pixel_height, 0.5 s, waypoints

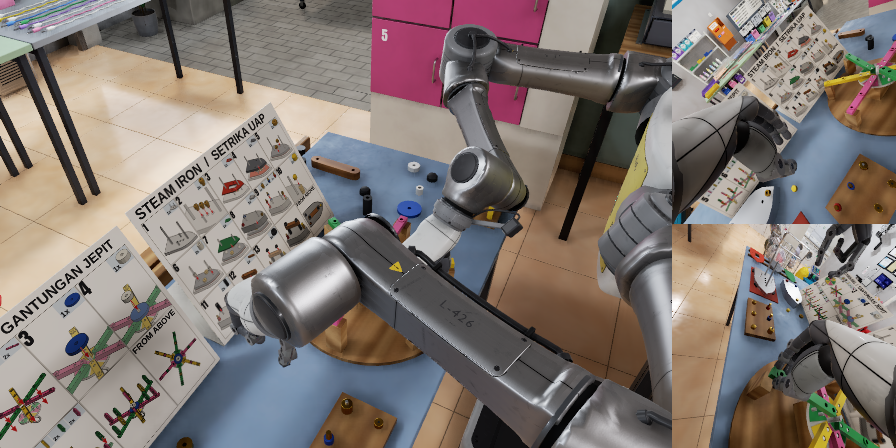R 125 681 584, -3 100 -3, -83 -4 -56, 10, tips 16 35 134, 25 61 135, 7 61 135, -11 47 60. L -91 560 412, 0 100 0, 61 0 -79, 32, tips 15 -27 134, 25 -75 135, 7 -75 135, -11 -44 71. Base. Camera 804, -1 66 76, 100 2 0

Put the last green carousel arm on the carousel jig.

R417302114501502501490t496533486i498484493m499486493r500499500 L274343244500500500499t500501500i500501500m500500500r500500500 B500500500
